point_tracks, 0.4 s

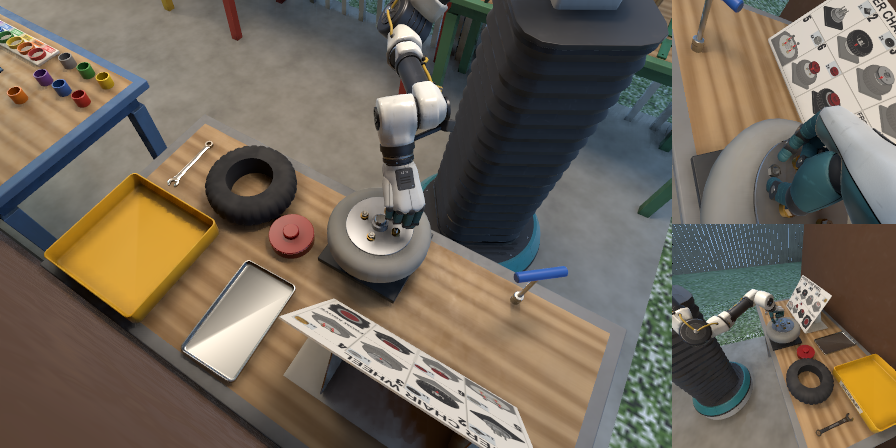R 148 -15 888, 1 51 86, 21 84 -50, 10, tips 15 29 124, 15 65 125, 6 44 74, -10 40 65, -21 39 59. Base. Camera 887, -1 -51 -86
0: (412.9, 182.3, 0.785)
1: (402.4, 210.2, 0.896)
2: (406.6, 221.9, 0.881)
3: (0.015, 0.029, 0.124)
4: (0.015, 0.065, 0.125)
5: (0.006, 0.044, 0.074)
6: (-0.010, 0.040, 0.065)
7: (-0.021, 0.039, 0.059)
base: (0.000, 0.000, 0.000)

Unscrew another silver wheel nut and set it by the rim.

0: (414.3, 175.0, 0.766)
1: (403.4, 204.4, 0.876)
2: (407.8, 216.3, 0.861)
4: (0.014, 0.064, 0.125)
5: (0.006, 0.044, 0.075)
